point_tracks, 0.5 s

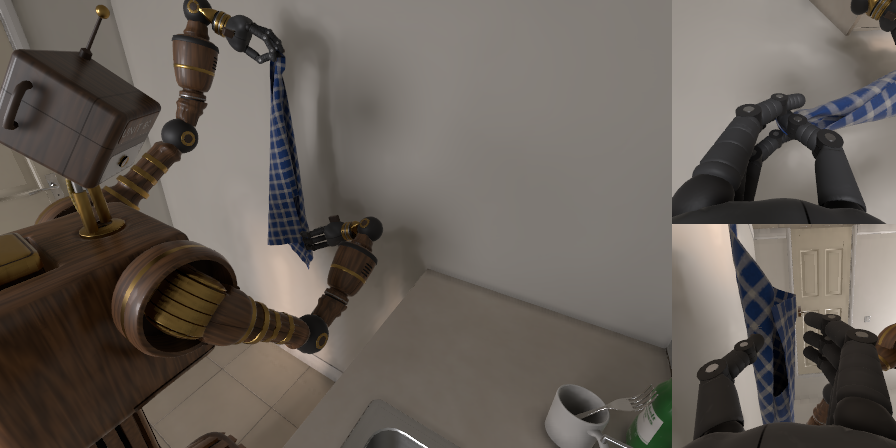R -83 38 1102, -80 10 59, -52 39 -76, 46, tips 0 -33 145, 23 31 147, 0 31 146, -23 31 146. L -170 -491 925, 90 41 16, -42 72 55, 0, tips 0 1 142, 23 13 140, 0 -12 149, -23 11 141. Camera 1569, -2 -89 -45
0: (338.9, 231.3, 1.031)
1: (316.0, 230.2, 1.127)
2: (305.0, 238.3, 1.077)
3: (0.000, -0.033, 0.145)
4: (0.023, 0.031, 0.147)
5: (0.000, 0.031, 0.146)
6: (-0.023, 0.031, 0.146)
10: (236.1, 31.0, 0.906)
11: (274.6, 55.5, 0.930)
12: (276.9, 48.5, 0.920)
13: (0.000, 0.001, 0.142)
14: (0.023, 0.013, 0.140)
15: (0.000, -0.012, 0.149)
16: (-0.023, 0.011, 0.141)

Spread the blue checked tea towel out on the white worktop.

0: (337.6, 231.0, 1.035)
1: (314.6, 230.3, 1.130)
2: (304.3, 237.8, 1.083)
3: (0.000, -0.029, 0.145)
4: (0.023, 0.029, 0.146)
5: (0.000, 0.030, 0.147)
6: (-0.023, 0.030, 0.146)
10: (236.1, 30.9, 0.906)
11: (274.6, 55.4, 0.930)
12: (276.8, 48.4, 0.919)
13: (0.000, -0.018, 0.130)
15: (0.000, 0.011, 0.139)
16: (-0.023, 0.013, 0.140)
